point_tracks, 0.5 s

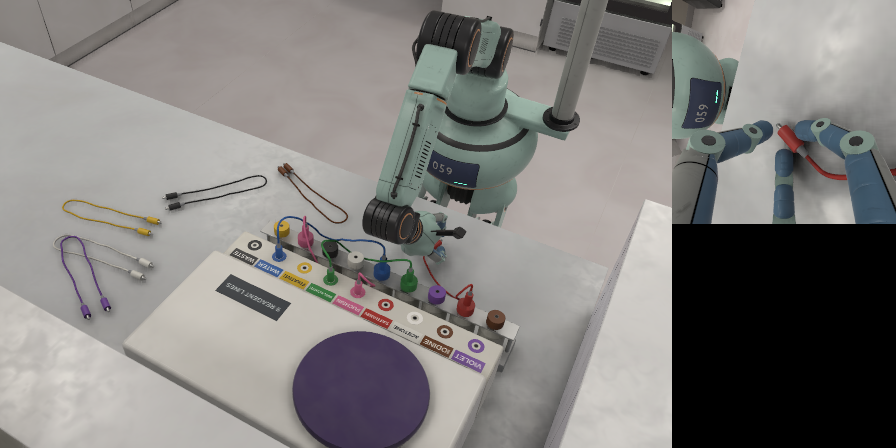R 214 37 1397, 47 17 86, -51 85 11, 24, tips 0 -20 147, 18 10 146, -17 10 147. Base. Camera 1027, 1 -71 -70
0: (414.1, 231.3, 1.293)
1: (440.0, 231.5, 1.395)
2: (429.1, 249.0, 1.400)
3: (0.000, -0.020, 0.147)
4: (0.018, 0.010, 0.146)
5: (-0.017, 0.010, 0.147)
base: (0.000, 0.000, 0.000)

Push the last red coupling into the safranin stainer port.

0: (413.9, 232.3, 1.296)
1: (439.0, 233.8, 1.397)
2: (429.8, 248.7, 1.401)
4: (0.012, 0.007, 0.147)
5: (-0.011, 0.007, 0.148)
